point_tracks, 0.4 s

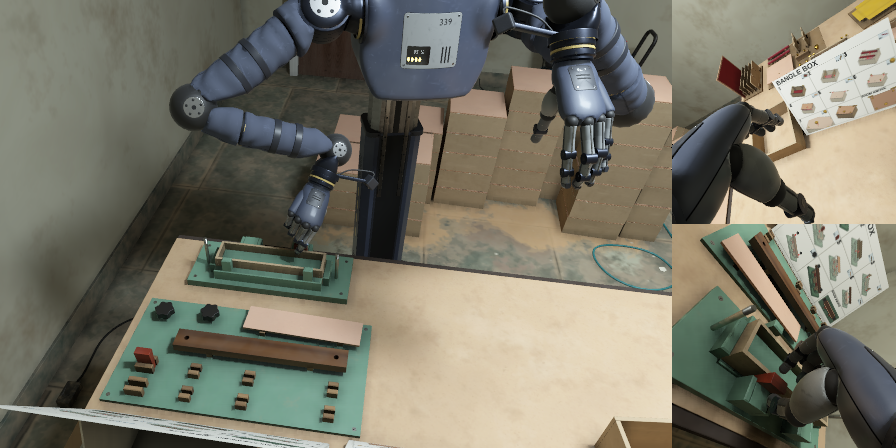R -79 43 1229, -38 71 59, -16 57 -80, 16, tips 15 25 124, 15 69 126, 7 43 68, -10 40 61, -21 40 55. L 323 -100 812, -3 76 65, -14 -65 75, 96, tips 15 12 123, 21 -106 124, 4 -106 125, -13 -107 122, -28 -104 102. Base. Camera 902, 3 -76 -65
0: (319.6, 203.0, 1.159)
1: (301.7, 237.4, 1.244)
2: (298.3, 247.1, 1.215)
3: (0.015, 0.025, 0.124)
4: (0.015, 0.069, 0.126)
5: (0.007, 0.043, 0.068)
6: (-0.010, 0.040, 0.061)
7: (-0.021, 0.040, 0.055)
10: (578.0, 81.1, 0.734)
11: (536.0, 135.6, 0.856)
12: (570.0, 178.8, 0.769)
13: (0.015, 0.012, 0.123)
14: (0.021, -0.106, 0.124)
15: (0.004, -0.106, 0.125)
16: (-0.013, -0.107, 0.122)
17: (-0.028, -0.104, 0.102)
base: (0.000, 0.000, 0.000)

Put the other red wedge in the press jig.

0: (319.6, 202.2, 1.158)
1: (301.7, 236.7, 1.243)
2: (298.4, 246.3, 1.214)
3: (0.015, 0.024, 0.124)
4: (0.015, 0.068, 0.126)
5: (0.007, 0.044, 0.073)
6: (-0.010, 0.040, 0.065)
7: (-0.021, 0.039, 0.059)
10: (578.0, 81.1, 0.734)
11: (535.9, 135.6, 0.856)
12: (570.0, 178.9, 0.769)
